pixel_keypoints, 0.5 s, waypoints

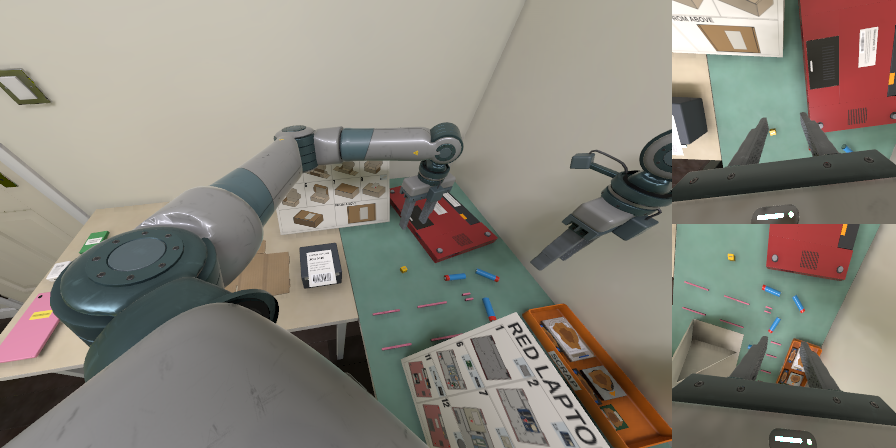R 467 74 485, 1 66 75, 94 -26 22, 60. L 238 -8 691, 0 66 75, 94 -26 23, 60. Base. Head 40 49. Camera 658, 0 -66 -75

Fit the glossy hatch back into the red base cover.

done
